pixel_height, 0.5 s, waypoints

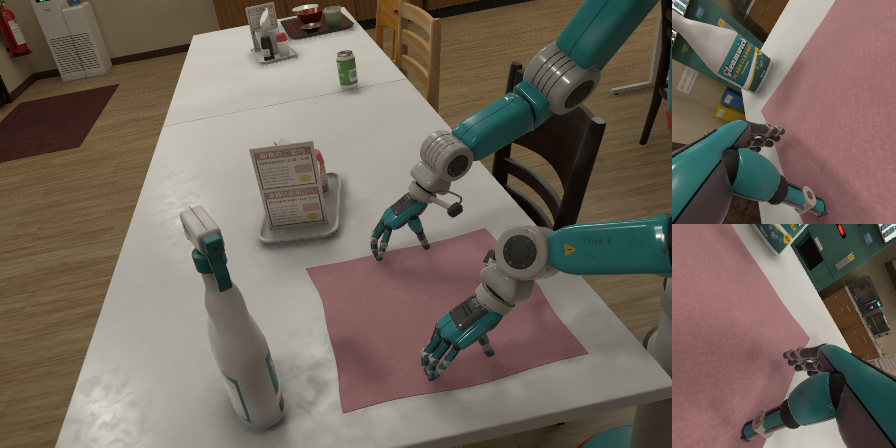R 27 512 733, -2 100 -1, -98 -3 -17, 63, tips 10 -8 81, 14 69 82, 3 70 83, -8 70 80, -19 69 68. L 71 512 495, -2 100 0, 98 2 17, 63, tips 10 8 81, 14 -69 82, 3 -70 83, -8 -70 80, -19 -69 68. Camera 531, -8 52 85, 99 15 0

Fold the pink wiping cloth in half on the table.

R402255008t500500500 L458364008500500500500
